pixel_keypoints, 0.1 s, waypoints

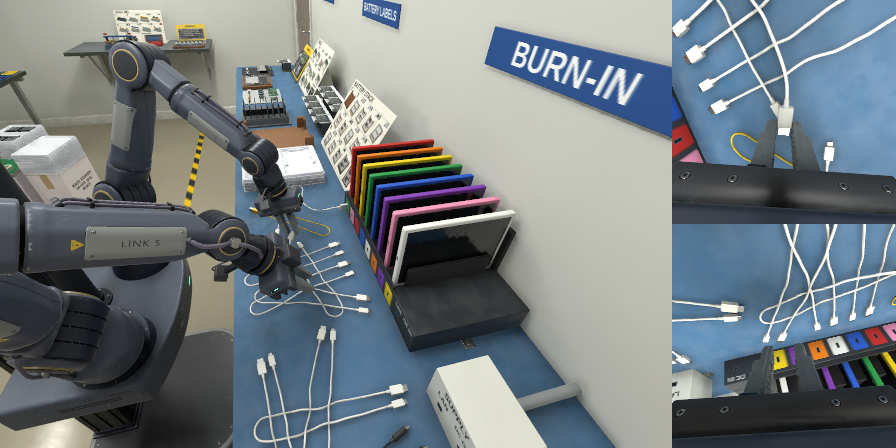R -60 117 629, 52 45 73, -23 -75 63, 22. L -121 18 840, 24 76 60, -97 13 22, 15. Base. Camera 607, 1 -77 -64

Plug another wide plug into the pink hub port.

R430552500471597500468571500 L439453507452508503461506502
